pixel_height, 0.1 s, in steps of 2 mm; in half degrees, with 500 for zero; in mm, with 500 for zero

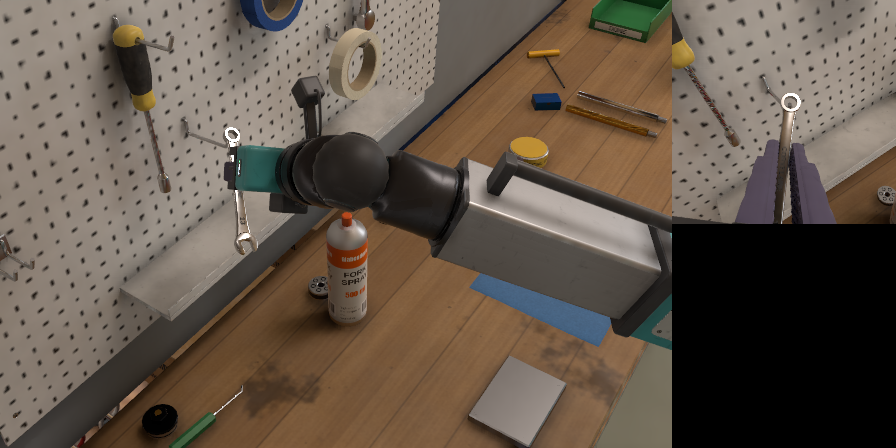R -130 579 774, -51 51 69, 86 37 36, 12. Camera 1890, -1 65 76, 100 2 0

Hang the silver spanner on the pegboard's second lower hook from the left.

R237175652500500500488
